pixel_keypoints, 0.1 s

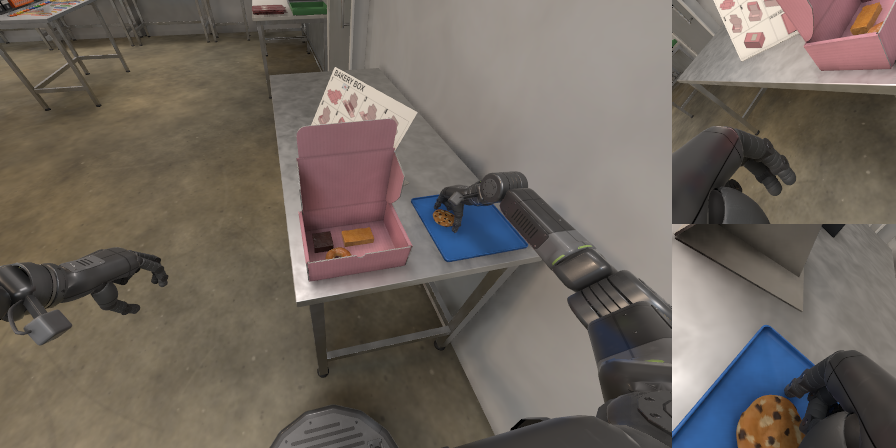R 330 -24 817, -1 67 74, -29 -71 64, 60, tips 15 -5 124, 15 95 127, 6 44 75, -10 40 66, -21 39 60. L -346 126 491, 3 61 79, -39 73 -56, 41, tips 15 -19 125, 24 -75 125, 6 -75 126, -10 -40 66, -21 -40 59. Base. Head -12 46. Camera 1402, 1 -67 -74

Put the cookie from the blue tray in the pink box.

R620443505613500510601478497t500512502i500495501m500500497r500500497l500500497 L264550502295626498324579504t500500500i500500501l500500499 B500500500
